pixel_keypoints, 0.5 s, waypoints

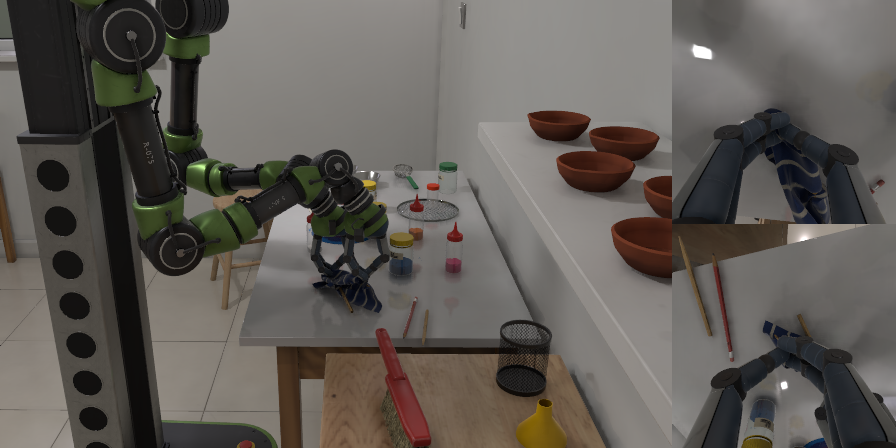R 62 101 1472, 1 93 37, -99 -4 12, 0, tips 0 -3 141, 12 2 143, -12 6 145. L -9 103 1612, 1 93 37, 100 -4 7, 0, tips 0 3 141, 12 -2 143, -12 -8 145. Base. Camera 728, -1 -93 -37

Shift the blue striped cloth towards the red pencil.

R534493506538573506529572506t500514493i500490495m500486493 L496492501501564501493564501t500488493i500508496m500514493 B500500500
